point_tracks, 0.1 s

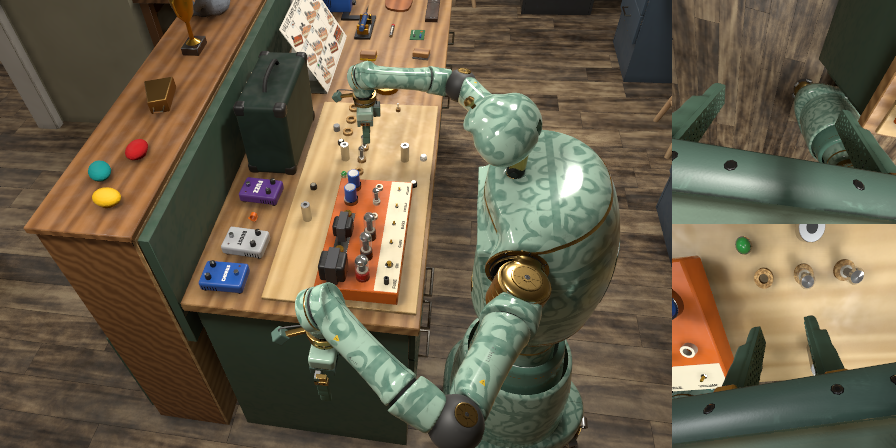R 95 -277 1796, 9 68 73, 5 -73 68, 40. L -9 286 1154, 8 68 73, 18 -73 66, 110. Base. Camera 2079, -8 -68 -73
0: (363.8, 101.6, 1.708)
1: (365.7, 139.9, 1.775)
2: (365.9, 127.7, 1.816)
10: (324.8, 334.2, 1.067)
11: (336.3, 338.4, 1.197)
12: (324.5, 396.9, 1.112)
base: (0.000, 0.000, 0.000)

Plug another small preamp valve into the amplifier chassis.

0: (361.8, 95.4, 1.757)
1: (362.7, 132.8, 1.825)
2: (364.6, 120.9, 1.865)
10: (324.7, 334.3, 1.067)
11: (336.2, 338.6, 1.197)
12: (324.5, 397.1, 1.112)
